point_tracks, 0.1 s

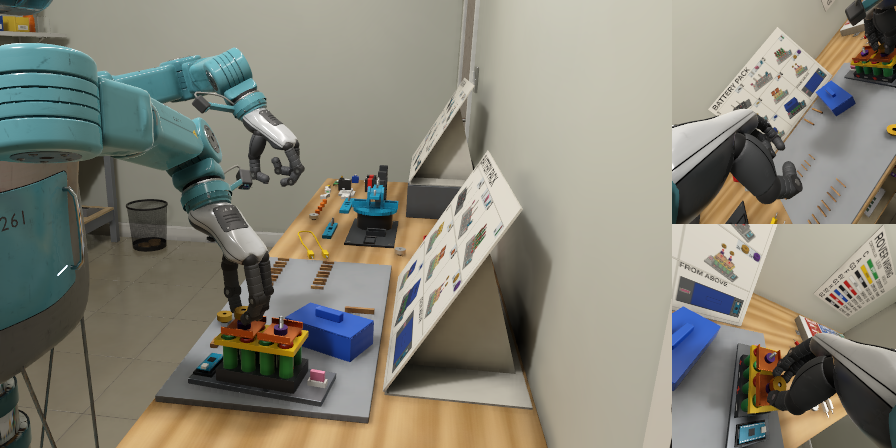R -119 109 783, -2 96 28, 64 23 -73, 20, tips 14 28 124, 25 62 126, 7 64 125. L -108 -67 1079, -3 96 29, -92 -14 37, 12, tips 18 -28 107, 18 -66 108, 6 -44 74. Camera 442, 2 -96 -28
0: (241.2, 218.4, 0.749)
1: (235.5, 302.1, 0.798)
2: (251.9, 312.2, 0.768)
3: (0.014, 0.028, 0.124)
4: (0.025, 0.062, 0.126)
5: (0.007, 0.064, 0.125)
10: (274.5, 118.2, 1.045)
11: (266.8, 184.5, 1.085)
12: (282.4, 186.6, 1.074)
13: (0.018, -0.028, 0.107)
14: (0.018, -0.066, 0.108)
15: (0.006, -0.044, 0.074)

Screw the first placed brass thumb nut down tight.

0: (241.8, 217.9, 0.749)
1: (227.7, 303.5, 0.791)
2: (259.4, 309.7, 0.775)
3: (0.014, 0.024, 0.124)
4: (0.025, 0.066, 0.126)
5: (0.007, 0.068, 0.125)
10: (274.4, 118.1, 1.045)
11: (266.7, 184.5, 1.085)
12: (282.3, 186.5, 1.073)
14: (0.018, -0.065, 0.108)
